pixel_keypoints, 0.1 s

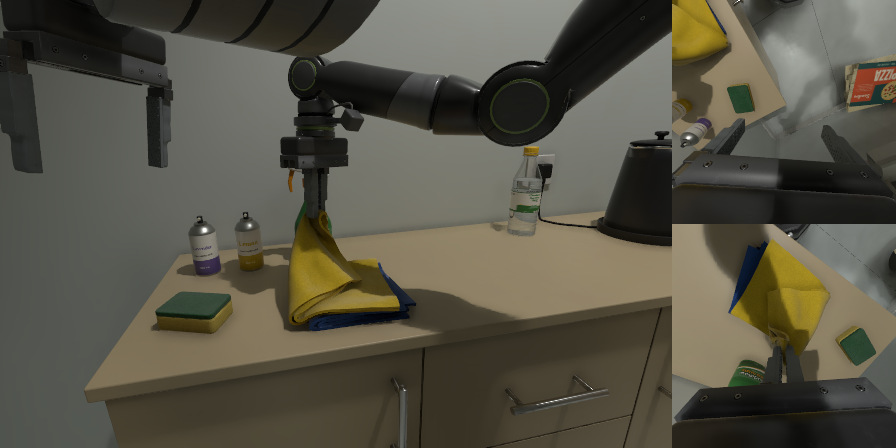R -34 -24 566, -1 97 24, -70 16 -70, 6. L -224 -65 319, -11 96 25, -38 19 -91, 110. Camera 286, -4 -96 -29

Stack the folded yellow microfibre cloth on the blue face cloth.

R470363490474471488463472498 L259191500
